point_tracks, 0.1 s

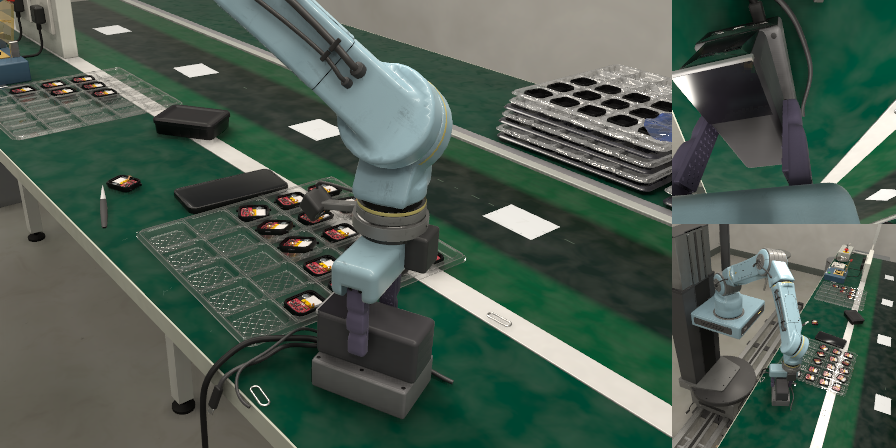R 49 82 726, -1 89 47, 47 -41 78, 56. Camera 484, 2 -88 -47
0: (390.7, 196.3, 0.670)
1: (368.2, 327.3, 0.696)
2: (400.4, 288.8, 0.755)

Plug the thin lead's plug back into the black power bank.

0: (391.4, 175.6, 0.661)
1: (366.8, 310.5, 0.685)
2: (402.7, 270.2, 0.749)
